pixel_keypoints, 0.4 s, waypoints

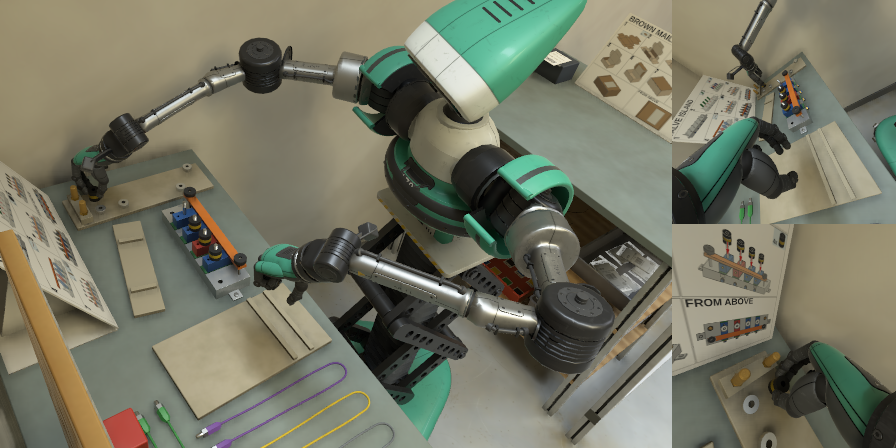R -552 -77 1289, -17 72 68, -90 -39 19, 18, tips 15 31 124, 24 63 125, 6 64 125, -10 40 62, -21 39 56. L -97 118 1011, -18 71 68, 71 57 -41, 34, tips 15 -23 124, 23 -71 125, 6 -71 125, -10 -40 66, -21 -39 60. Base. Camera 1801, 16 -71 -68

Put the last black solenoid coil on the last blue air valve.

R252382497262448498254443496t501511497i499494498m500494498r500500496l500501497 L454528500t500500500i500500500r500500500l499500499
